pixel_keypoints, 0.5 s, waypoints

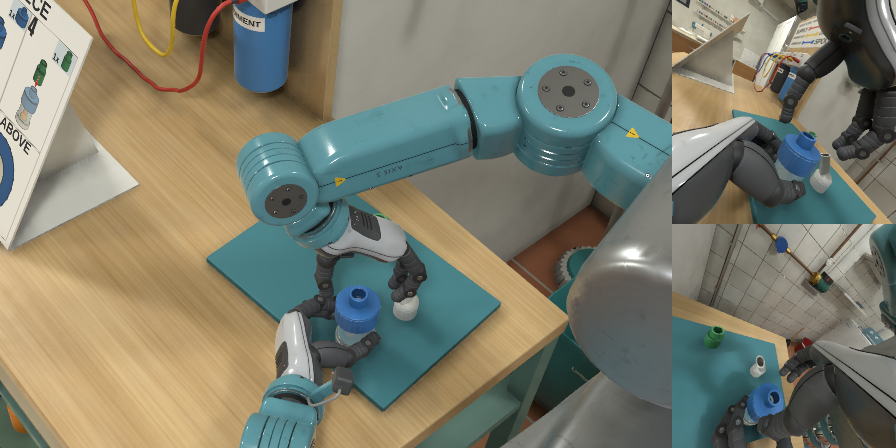R 30 70 1130, -8 66 75, 99 -5 15, 63, tips 16 7 124, 21 85 125, 4 85 125. L 21 117 1180, 71 -16 68, 61 62 -49, 34, tips 16 -20 124, 21 -68 125, 3 -70 125. Base. Camera 993, 8 -66 -74

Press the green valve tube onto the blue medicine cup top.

R539470489493589488561571493t500500500i500501500m500499500 L440685500528665504506632498t500470491i500520493m500510497 B500499500
